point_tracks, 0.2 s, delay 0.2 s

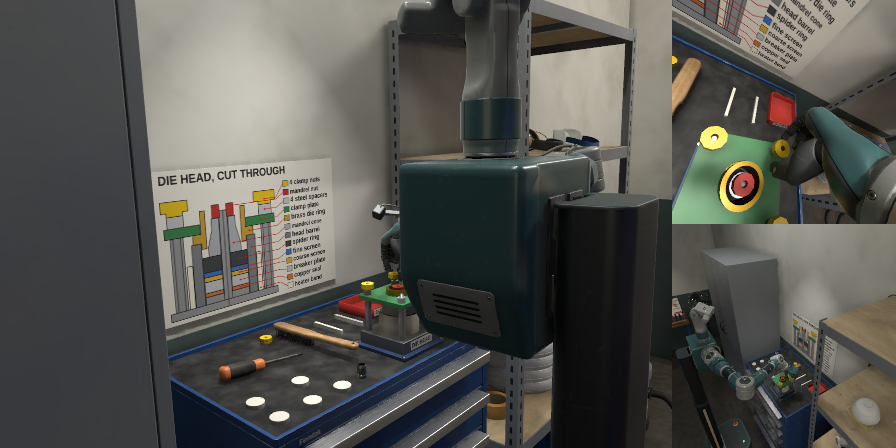R 144 120 1327, 5 99 16, -42 -12 90, 24, tips 15 20 124, 15 73 125, 7 44 74, -10 40 65, -22 40 58. Base. Camera 496, -4 -99 -16
0: (392.1, 223.8, 1.308)
1: (398.4, 274.0, 1.308)
2: (389.2, 270.4, 1.347)
3: (0.015, 0.020, 0.124)
4: (0.015, 0.073, 0.125)
5: (0.007, 0.044, 0.074)
6: (-0.010, 0.040, 0.065)
7: (-0.022, 0.040, 0.058)
base: (0.000, 0.000, 0.000)

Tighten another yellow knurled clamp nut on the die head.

0: (392.5, 223.7, 1.310)
1: (402.0, 272.8, 1.318)
2: (385.5, 271.4, 1.338)
3: (0.015, 0.019, 0.124)
5: (0.007, 0.044, 0.073)
6: (-0.010, 0.040, 0.066)
